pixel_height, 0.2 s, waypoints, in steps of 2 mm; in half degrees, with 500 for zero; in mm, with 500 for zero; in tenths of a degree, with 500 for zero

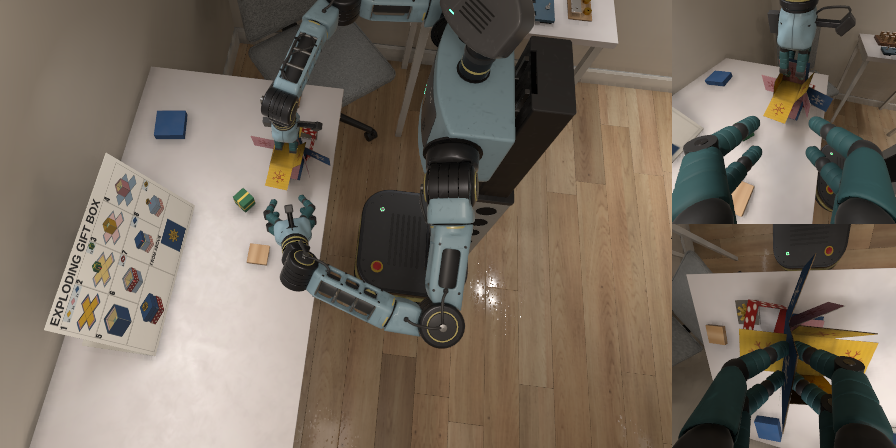R -97 1155 700, 2 98 22, -10 22 -97, 0, tips 19 -1 128, 19 13 128, -19 8 130, -19 -5 129. L -87 1108 479, -16 51 85, 98 0 18, 50, tips 19 33 131, 19 -33 131, -19 -33 131, -19 33 131. Base. Camera 2118, 2 93 37, 100 -2 0

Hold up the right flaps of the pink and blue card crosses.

R287138483495500501500t500507496i500489496m500483492r500514493 L288207505500500500499t500500500i500500500m500499500r500500500 B500500500
